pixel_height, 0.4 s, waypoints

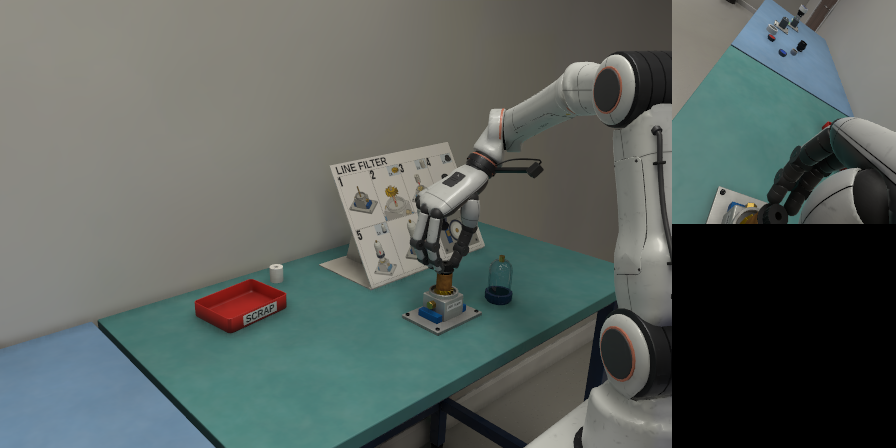R 223 488 1176, -3 100 -1, -91 -3 -42, 23, tips 21 44 176, 34 88 177, 8 89 178, -15 60 80, -31 59 72. Base. Camera 614, 0 33 94, 100 0 0

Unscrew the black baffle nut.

R445259128501578501515t501492500i500507501m501507500r501496507l501497509 B500500500
